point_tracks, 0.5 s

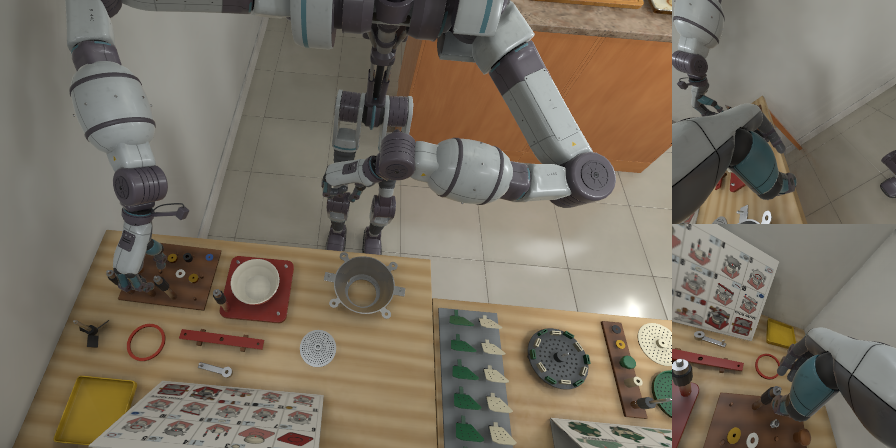R -457 123 987, -2 49 87, -47 77 -44, 35, tips 21 30 154, 33 86 155, 9 86 154. L 15 -79 1102, -6 49 87, 99 14 -1, 23, tips 21 -28 153, 22 -88 154, 9 -54 93. Base. Camera 1113, 3 -50 -87
0: (130.5, 251.6, 0.883)
1: (158.8, 263.4, 1.000)
2: (143.8, 281.7, 0.975)
3: (0.021, 0.030, 0.154)
4: (0.033, 0.086, 0.155)
5: (0.009, 0.086, 0.154)
10: (343.6, 168.3, 0.997)
11: (348.0, 195.5, 1.102)
12: (332.6, 193.4, 1.102)
13: (0.021, -0.028, 0.153)
14: (0.022, -0.088, 0.154)
15: (0.009, -0.054, 0.093)
base: (0.000, 0.000, 0.000)

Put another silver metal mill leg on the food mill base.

0: (140.6, 261.2, 0.929)
1: (166.4, 271.6, 1.045)
2: (152.4, 289.1, 1.021)
5: (0.009, 0.086, 0.155)
10: (343.6, 168.5, 0.997)
11: (348.0, 195.7, 1.101)
12: (332.6, 193.6, 1.102)
14: (0.022, -0.089, 0.154)
